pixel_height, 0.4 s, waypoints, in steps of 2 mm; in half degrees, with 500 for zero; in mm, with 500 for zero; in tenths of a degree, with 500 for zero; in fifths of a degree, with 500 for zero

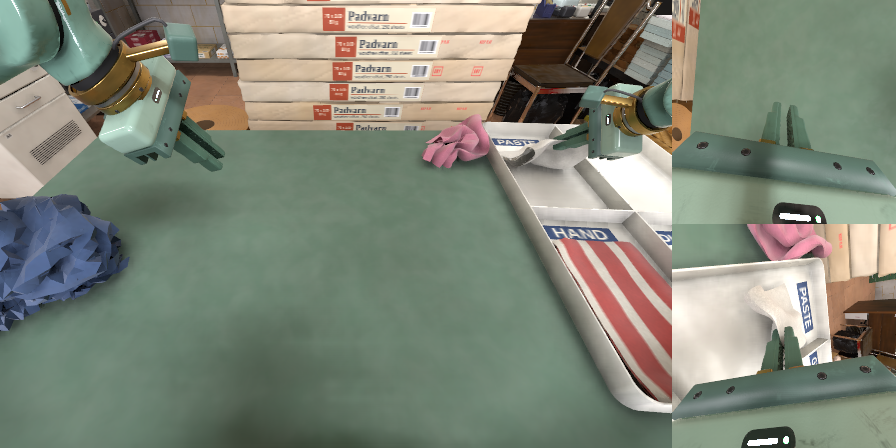R 460 302 496, -9 76 64, 6 -64 77, 4. L -175 225 331, 34 88 32, 0 34 -94, 10. Base. Head 0 48. Camera 1209, 0 74 67, 100 0 0

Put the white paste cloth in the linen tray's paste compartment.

R561158443501499500501 B500500500 E500500
